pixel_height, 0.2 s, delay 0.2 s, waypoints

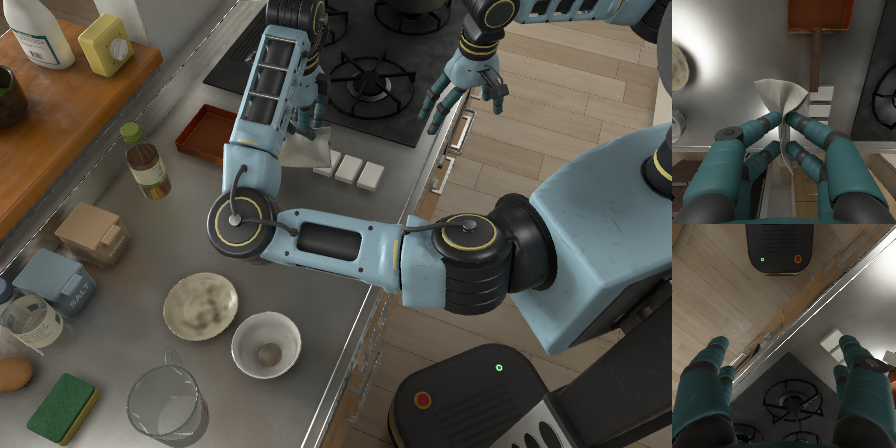R 223 690 700, 0 100 0, -93 0 -37, 112, tips 19 -66 131, 19 66 131, -19 66 131, -19 -66 131. L -57 679 653, 0 100 0, 39 1 92, 2, tips 19 9 131, 19 -10 132, -19 -9 132, -19 10 131. Camera 895, 0 83 55, 100 0 0

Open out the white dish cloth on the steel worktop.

R460110205500500500500 L303126215500500500498t500500500i500502499m500500500r500499500
